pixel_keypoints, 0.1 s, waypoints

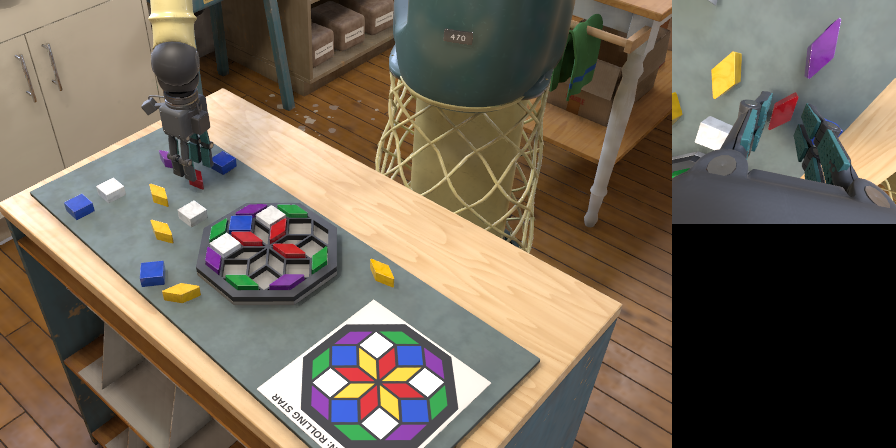R -289 -123 1550, 1 75 66, 52 -57 63, 42. Base. Camera 987, -1 -75 -66

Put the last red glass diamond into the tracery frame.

R348338503 B500500500
